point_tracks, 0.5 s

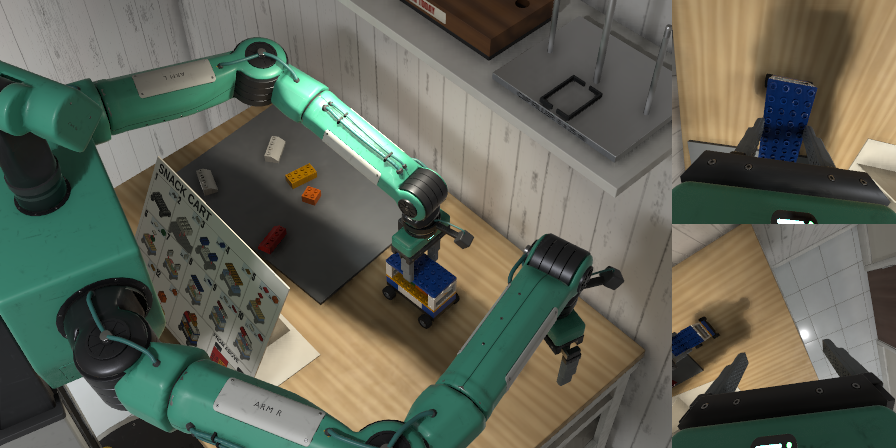R 315 187 1444, 6 63 78, 42 69 -59, 110. L 162 78 1810, 6 62 78, -72 57 -40, 57. Base. Camera 1580, -6 -63 -78
0: (550.1, 301.4, 1.350)
1: (518.3, 314.0, 1.482)
2: (565.4, 378.9, 1.405)
10: (420.1, 224.7, 1.716)
11: (405.8, 275.5, 1.795)
12: (433.5, 251.8, 1.825)
base: (0.000, 0.000, 0.000)

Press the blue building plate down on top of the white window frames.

0: (550.7, 301.5, 1.351)
1: (518.8, 314.1, 1.483)
2: (565.9, 379.1, 1.406)
10: (420.5, 231.0, 1.731)
11: (406.6, 280.6, 1.809)
12: (432.7, 258.3, 1.839)
